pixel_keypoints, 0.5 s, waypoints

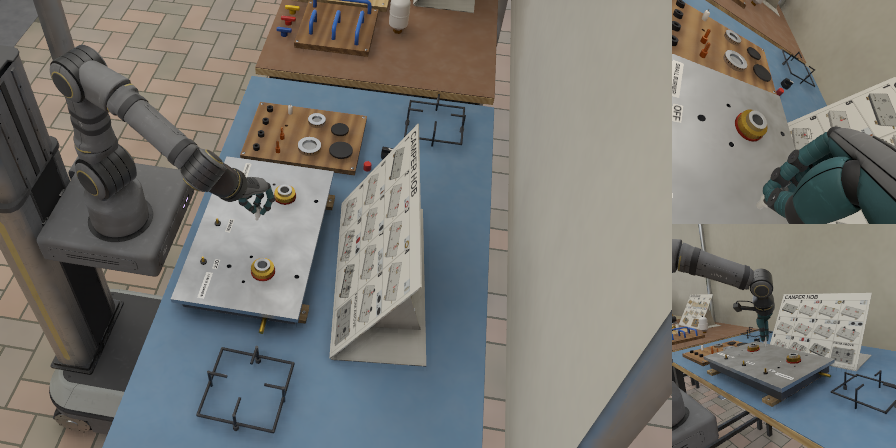R -169 -30 1490, -3 65 76, 82 -43 39, 0, tips 15 37 102, 19 41 104, 4 51 106. Base. Camera 1229, 3 -65 -76

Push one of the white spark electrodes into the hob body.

R409472488409534488417528488t501518491i498492496m501484493 B500499500
